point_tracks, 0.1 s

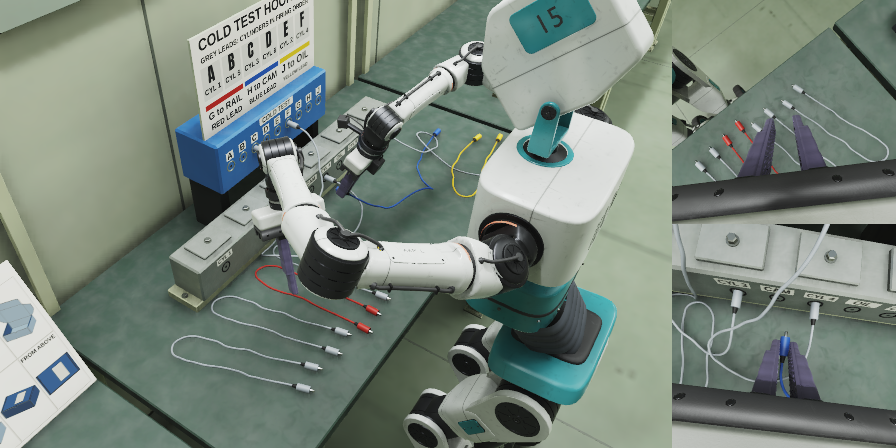R 21 -87 1573, -34 52 78, 56 -56 61, 14. L -65 115 1204, 15 91 38, -90 28 -33, 27. Base. Camera 1103, 1 -73 -68
0: (360.8, 160.0, 1.479)
1: (339.5, 192.2, 1.563)
2: (346.9, 185.1, 1.583)
10: (290.5, 226.0, 1.158)
11: (289.9, 286.4, 1.196)
12: (312.4, 278.7, 1.212)
base: (0.000, 0.000, 0.000)

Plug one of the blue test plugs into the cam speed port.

0: (360.8, 160.0, 1.479)
1: (341.0, 190.7, 1.567)
2: (345.4, 186.5, 1.579)
10: (290.4, 226.0, 1.158)
11: (289.8, 286.4, 1.196)
12: (312.3, 278.7, 1.212)
